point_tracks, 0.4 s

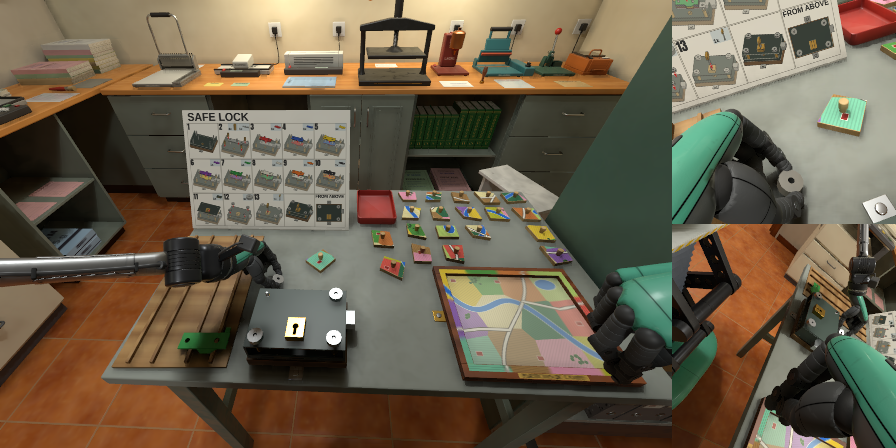R 291 146 289, 2 76 65, -100 -4 7, 0, tips 15 51 122, 23 46 124, 5 40 119, -10 41 61, -21 40 56. L -130 118 616, 45 68 58, -2 65 -76, 9, tips 15 -29 124, 15 -63 126, 6 -44 65, -10 -42 57, -22 -41 52. Base. Head 6 34. Camera 1306, -1 -76 -65
0: (721.1, 297.6, 0.211)
1: (628.8, 366.6, 0.289)
2: (607.9, 365.0, 0.290)
3: (0.015, 0.051, 0.122)
4: (0.023, 0.046, 0.124)
5: (0.005, 0.040, 0.119)
6: (-0.010, 0.041, 0.061)
7: (-0.021, 0.040, 0.056)
10: (239.9, 241.6, 0.547)
11: (274.1, 282.4, 0.605)
12: (276.5, 271.7, 0.627)
13: (0.015, -0.029, 0.124)
14: (0.015, -0.063, 0.126)
15: (0.006, -0.044, 0.065)
16: (-0.010, -0.042, 0.057)
17: (-0.022, -0.041, 0.052)
base: (0.000, 0.000, 0.000)
head: (0.110, 0.591)

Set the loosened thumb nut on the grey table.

0: (721.2, 297.6, 0.211)
1: (628.9, 366.6, 0.289)
2: (608.0, 365.0, 0.290)
3: (0.016, 0.055, 0.121)
4: (0.022, 0.044, 0.123)
5: (0.006, 0.046, 0.123)
10: (240.1, 241.4, 0.548)
11: (274.1, 282.8, 0.605)
12: (276.8, 270.9, 0.629)
13: (0.015, -0.027, 0.124)
14: (0.015, -0.065, 0.126)
16: (-0.011, -0.042, 0.057)
17: (-0.021, -0.040, 0.053)
